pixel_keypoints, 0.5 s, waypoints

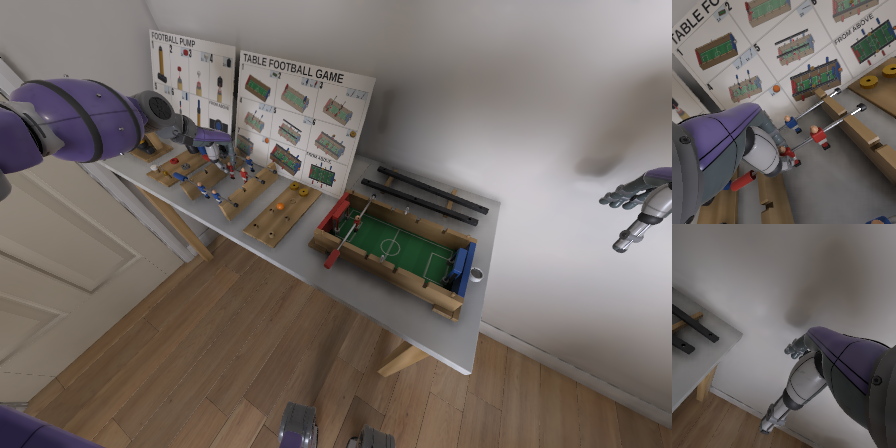R 491 -5 392, 0 62 78, 50 -68 54, 96, tips 15 -12 123, 21 106 124, 4 106 125, -13 107 122. L -310 -166 652, 0 62 78, -50 68 -54, 0, tips 15 -35 124, 16 -56 126, 6 -43 70, -10 -40 63. Base. Head 14 52. Camera 1238, 0 -62 -78

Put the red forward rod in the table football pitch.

R860409500783530500772463500t500500500i500500500m500500500r500500500 L371340465t501486496i502517494m500500494r500499494 B500500500
